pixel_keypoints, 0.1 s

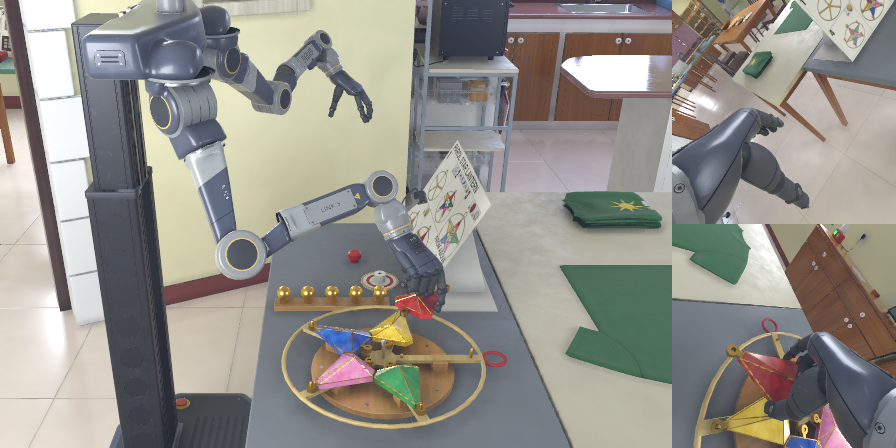R 172 149 1454, -1 90 43, 70 31 -64, 44, tips 15 7 125, 15 87 126, 6 45 63, -10 42 56, -22 42 50. L 38 -334 2242, -1 91 42, -91 -19 38, 96, tips 15 12 123, 21 -106 124, 4 -106 125, -13 -107 122, -28 -104 102. Base. Camera 1650, 1 -91 -43

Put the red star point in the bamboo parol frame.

R592541480581613480596630480t500508500i500492500m500499500r500500500l501499501 L512281500 B500500500
